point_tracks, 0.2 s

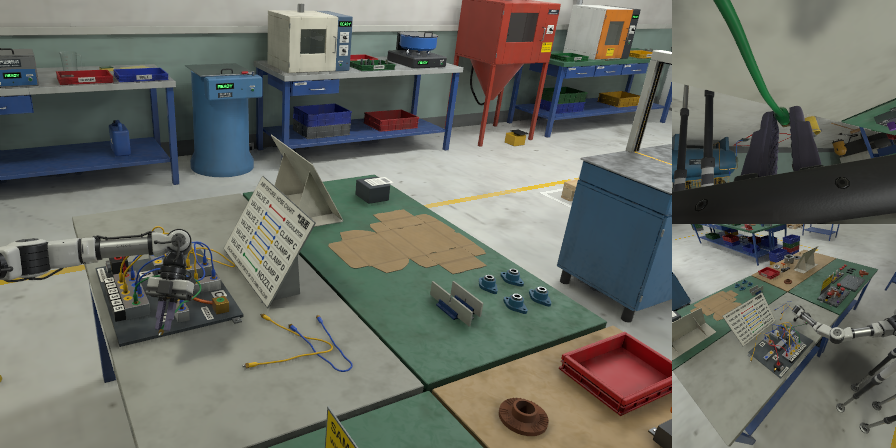R -449 264 1502, -11 96 -26, 99 8 -12, 13. Base. Camera 1003, 5 -90 -43
0: (170.9, 279.3, 1.533)
1: (156.2, 324.0, 1.504)
2: (168.1, 325.4, 1.500)
base: (0.000, 0.000, 0.000)

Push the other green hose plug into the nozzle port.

0: (169.5, 264.5, 1.512)
1: (163.4, 310.9, 1.489)
2: (170.8, 310.8, 1.487)
